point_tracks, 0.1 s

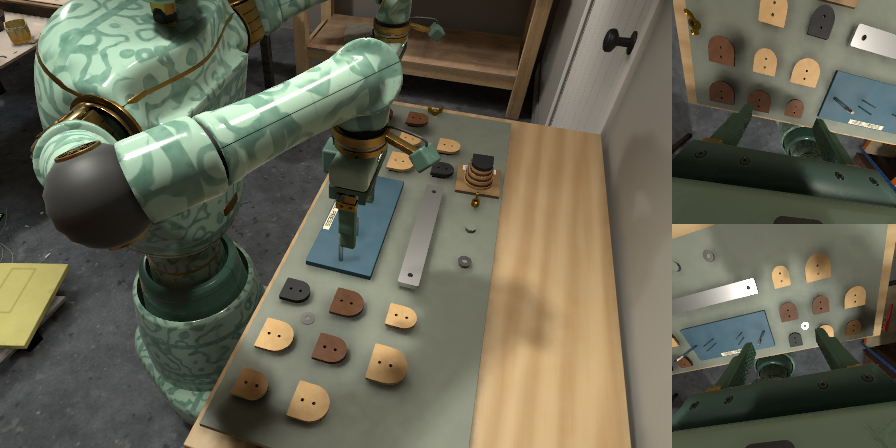R 30 -11 686, 0 71 70, -31 67 -68, 84. L 105 -271 1027, 0 71 70, -30 67 -68, 84. Base. Camera 686, 0 -71 -70
0: (359.7, 143.5, 0.602)
1: (366.8, 191.3, 0.721)
2: (345.8, 240.9, 0.651)
10: (390.0, 36.0, 0.943)
11: (379.3, 105.3, 0.992)
12: (391.1, 80.6, 1.063)
base: (0.000, 0.000, 0.000)

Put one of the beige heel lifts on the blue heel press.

0: (370.0, 182.7, 0.592)
1: (375.0, 226.4, 0.709)
2: (355.6, 277.5, 0.642)
10: (394.2, 49.1, 0.940)
11: (384.0, 117.3, 0.991)
12: (395.0, 92.9, 1.058)
